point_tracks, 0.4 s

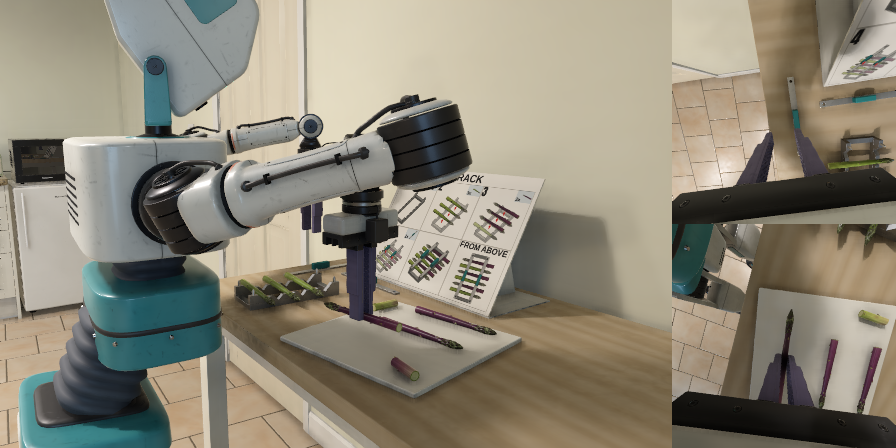R 42 143 934, 0 98 17, 73 -12 67, 11. L -64 7 1473, 0 98 18, 55 15 -82, 39. Base. Camera 376, 0 -98 -18
0: (360.5, 238.6, 0.913)
1: (353.4, 311.7, 0.924)
2: (366.6, 307.5, 0.945)
10: (310.3, 179.8, 1.452)
11: (316.5, 227.4, 1.449)
12: (304.7, 223.9, 1.497)
base: (0.000, 0.000, 0.000)

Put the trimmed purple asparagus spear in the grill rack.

0: (344.6, 232.9, 0.950)
1: (338.4, 303.0, 0.963)
2: (350.5, 299.6, 0.981)
